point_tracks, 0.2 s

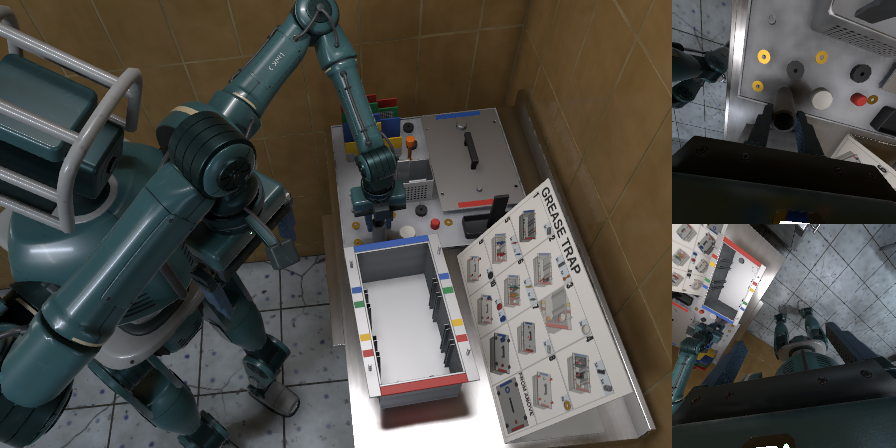R -96 54 677, 7 56 83, -57 70 -42, 110. L 97 0 1260, 8 56 82, 99 -16 2, 31. Base. Camera 1144, -7 -56 -83
0: (233.6, 209.9, 0.577)
1: (288.5, 229.4, 0.704)
2: (220.1, 308.5, 0.649)
10: (377.1, 190.5, 1.161)
11: (389.1, 221.1, 1.260)
12: (366.7, 224.9, 1.259)
base: (0.000, 0.000, 0.000)

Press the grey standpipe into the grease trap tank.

10: (377.2, 190.5, 1.161)
11: (382.4, 222.4, 1.260)
12: (373.6, 223.8, 1.259)
